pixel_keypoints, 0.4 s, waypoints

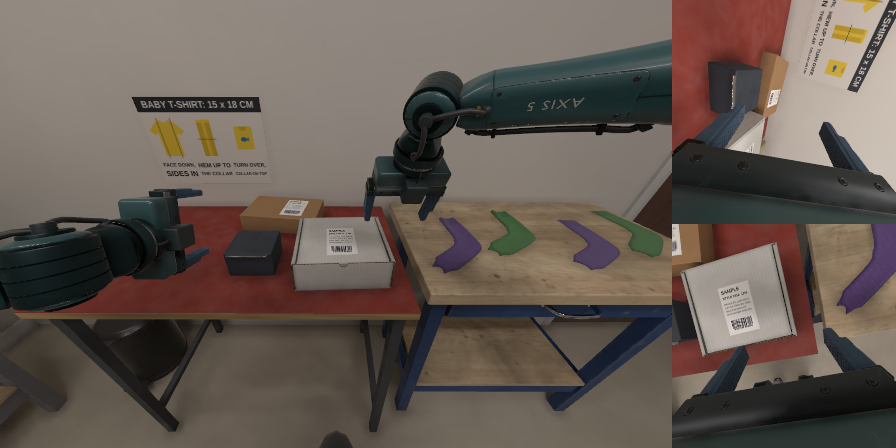R 118 -21 443, -1 60 80, 100 -1 2, 100. L -256 -1 413, 1 -20 98, 0 -98 -20, 100. Base. Head 0 32. Camera 430, 0 -85 -52

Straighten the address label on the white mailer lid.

done
